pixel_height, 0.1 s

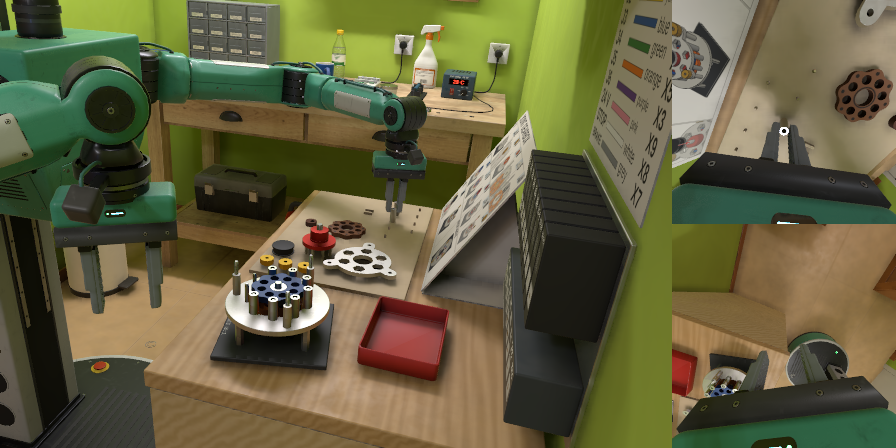R -203 321 502, 0 100 0, -96 0 -28, 46. L 158 456 1145, 0 100 0, -100 0 -5, 13. Camera 503, 2 41 91, 100 -6 0

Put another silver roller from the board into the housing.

R126296183 L394200060500500500498
